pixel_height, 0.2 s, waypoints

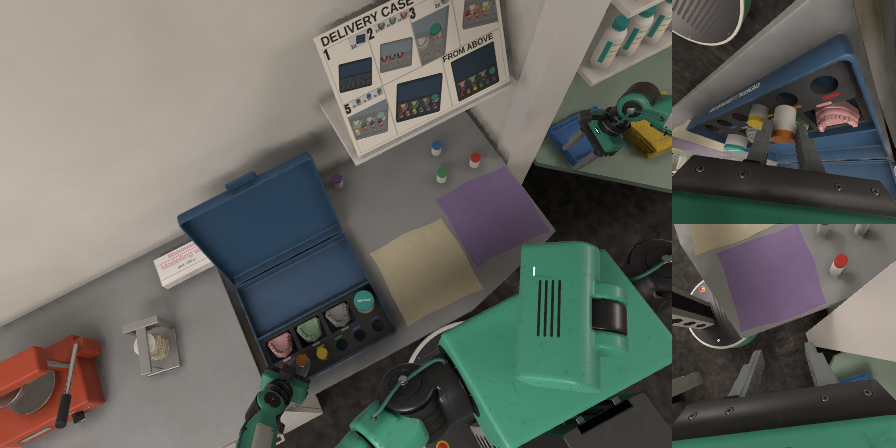R 463 1175 633, -41 91 -12, -27 0 96, 52. L -273 1286 129, 20 80 56, -94 0 33, 29. Base. Camera 1365, -13 92 37, 99 14 0

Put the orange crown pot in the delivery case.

R573155191 L300364075500500500495 B500500500
